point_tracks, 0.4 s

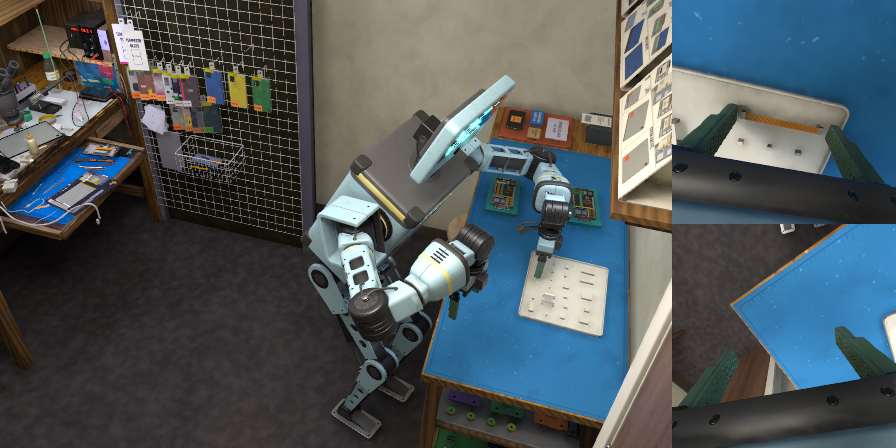R 336 201 1730, 0 76 65, 61 -51 60, 110. L 649 123 2099, -1 76 65, 35 -61 71, 100. Base. Camera 2329, 0 -76 -65
0: (469.5, 267.0, 1.652)
1: (450.8, 314.7, 1.691)
2: (475.5, 285.8, 1.769)
10: (547.5, 233.3, 2.021)
11: (541.8, 249.6, 2.142)
12: (536.9, 274.2, 2.057)
base: (0.000, 0.000, 0.000)

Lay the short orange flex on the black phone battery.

0: (469.5, 267.0, 1.652)
1: (450.8, 314.7, 1.691)
2: (475.4, 285.8, 1.769)
10: (547.0, 233.5, 2.022)
11: (541.3, 249.8, 2.143)
12: (536.3, 274.4, 2.057)
